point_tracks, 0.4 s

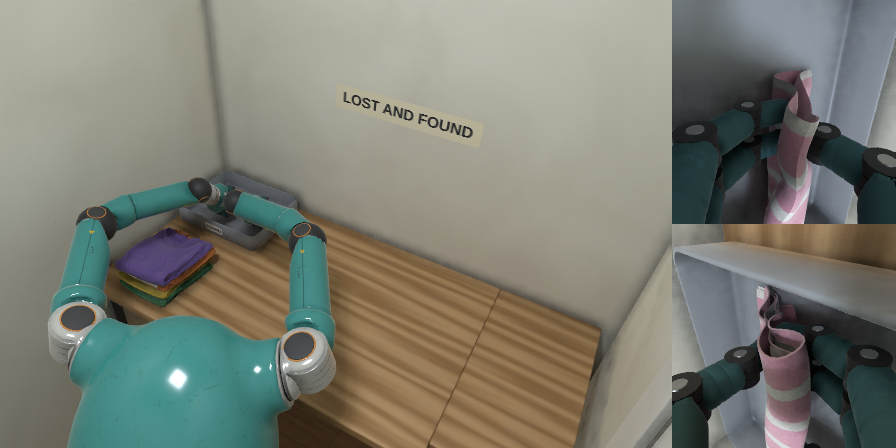R -231 -29 1677, 20 13 97, -33 94 -6, 0, tips 0 -13 143, 12 2 144, -12 3 145. L -345 -66 1716, 19 13 97, 33 -94 6, 0, tips 0 11 143, 12 -3 143, -12 -3 143. Base. Camera 1885, 4 -78 -63
0: (249.8, 208.0, 1.560)
1: (264.1, 210.9, 1.678)
2: (262.0, 216.8, 1.676)
3: (0.000, -0.013, 0.143)
4: (0.012, 0.002, 0.144)
5: (-0.012, 0.003, 0.145)
10: (214.8, 196.3, 1.599)
11: (231.1, 200.0, 1.716)
12: (229.0, 205.7, 1.715)
13: (0.000, 0.011, 0.143)
14: (0.012, -0.003, 0.143)
15: (-0.012, -0.003, 0.143)
base: (0.000, 0.000, 0.000)

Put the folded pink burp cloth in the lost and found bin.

0: (251.0, 205.8, 1.560)
1: (267.4, 202.3, 1.679)
2: (260.7, 221.3, 1.675)
3: (0.000, -0.034, 0.146)
4: (0.012, 0.033, 0.146)
5: (-0.012, 0.031, 0.147)
10: (215.7, 193.9, 1.599)
11: (234.2, 191.3, 1.718)
12: (227.5, 209.9, 1.714)
13: (0.000, 0.034, 0.145)
14: (0.012, -0.033, 0.146)
15: (-0.012, -0.033, 0.146)
